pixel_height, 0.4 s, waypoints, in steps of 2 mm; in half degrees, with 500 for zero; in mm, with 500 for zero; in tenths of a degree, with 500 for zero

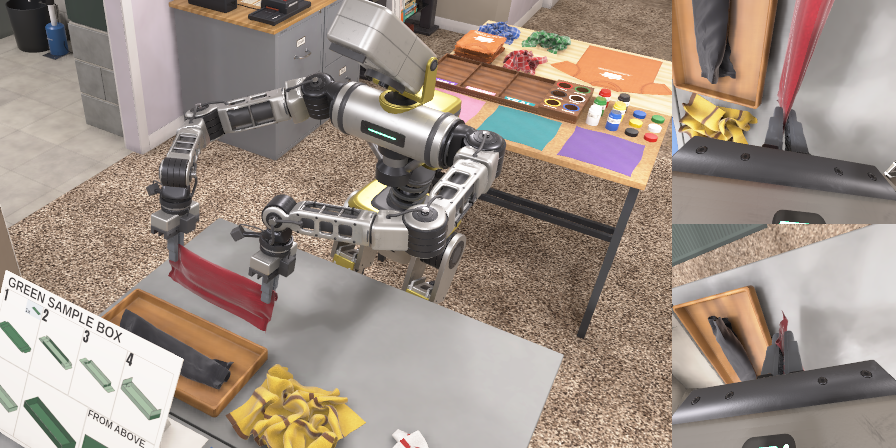R -319 1014 1231, -7 99 -12, 49 14 86, 4. L -97 1015 1105, -12 99 -9, 48 14 86, 5. Base. Camera 1952, 3 59 80, 100 -5 0

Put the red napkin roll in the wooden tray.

R151271465491500506500 L245314465494499511499 B500500500
